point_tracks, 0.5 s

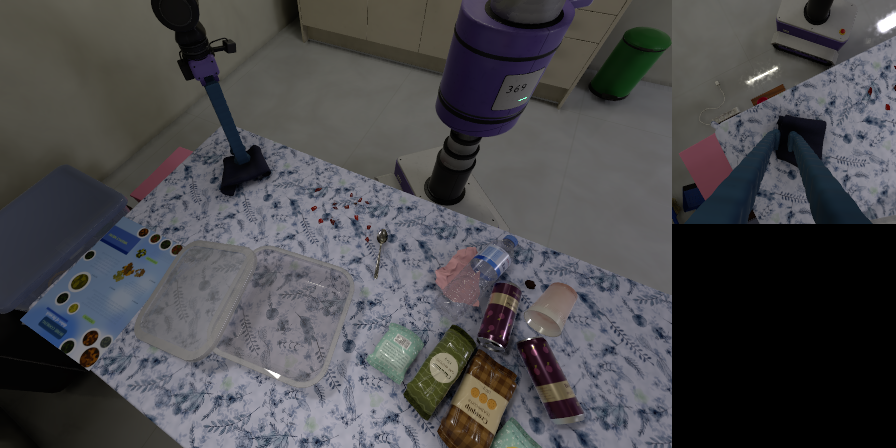R -301 -225 963, 4 53 85, 46 74 -49, 20. Camera 720, -5 -53 -85
0: (224.7, 118.9, 0.862)
1: (236.0, 146.5, 0.973)
2: (239.9, 154.6, 0.954)

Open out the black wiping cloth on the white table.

0: (225.7, 120.9, 0.857)
1: (237.3, 149.0, 0.967)
2: (240.6, 155.8, 0.951)
